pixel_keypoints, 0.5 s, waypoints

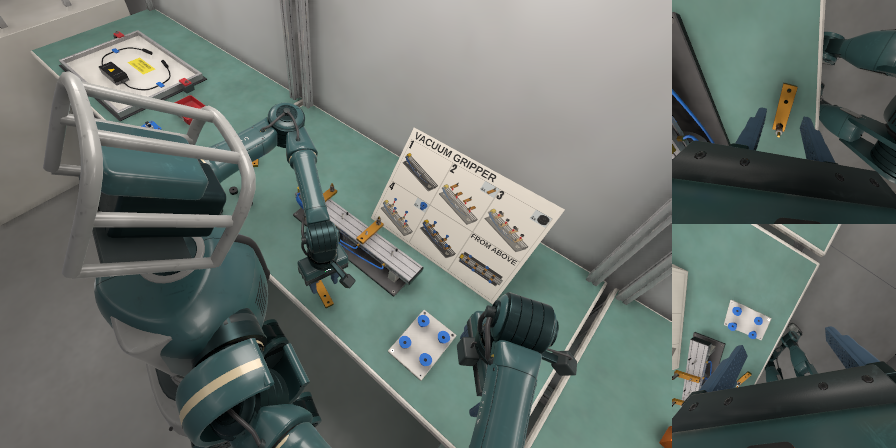R 227 246 626, 0 60 80, -8 80 -60, 110. L -31 151 959, -1 59 80, -88 37 -28, 48. Base. Camera 923, 0 -60 -80

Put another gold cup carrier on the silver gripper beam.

R659681500 L486567549476609544499594543
